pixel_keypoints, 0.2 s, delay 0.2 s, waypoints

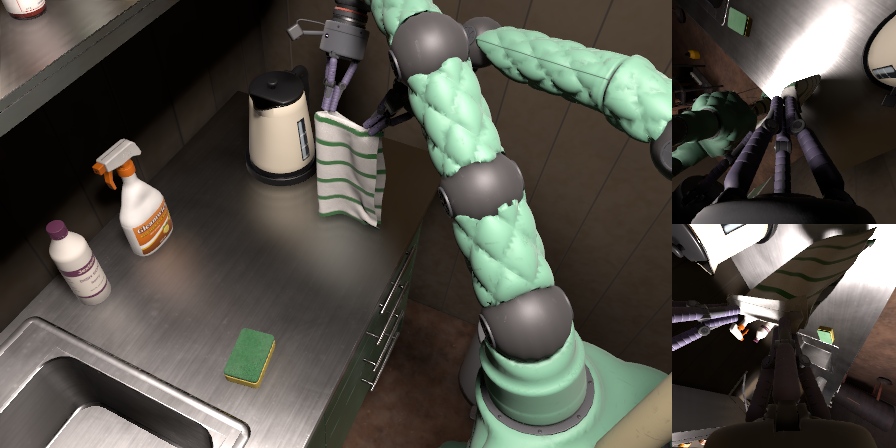R 67 -180 1019, -65 42 63, 75 48 45, 4. L -14 -226 1047, -25 92 29, -60 -38 70, 4. Camera 1857, 0 -64 -77

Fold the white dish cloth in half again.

R580311492528363494536371491 L503235492483330491489333495
